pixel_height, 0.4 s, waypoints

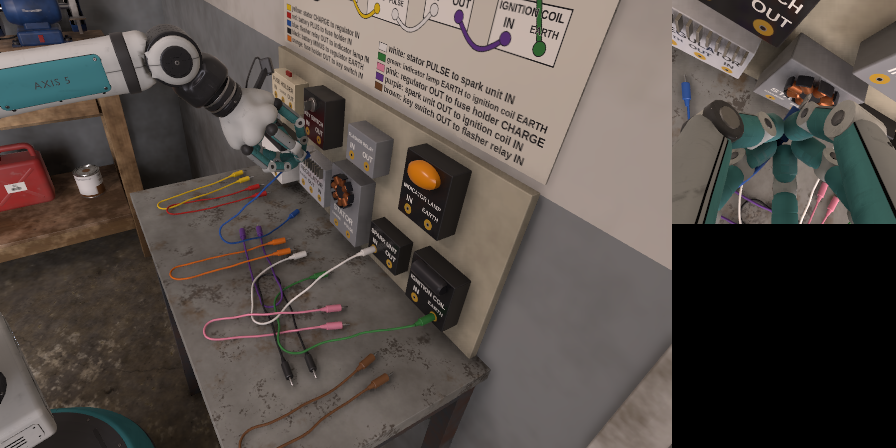R -56 346 670, 63 72 29, 19 22 -96, 10, tips 0 -13 144, 13 -4 143, 8 10 143, -7 11 144, -12 -5 144. Base. Camera 553, 3 59 80, 100 -5 0

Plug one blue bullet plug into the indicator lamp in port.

R315163223500495500498t500500500i499500500m500500500r500499499l501501499 B500500500
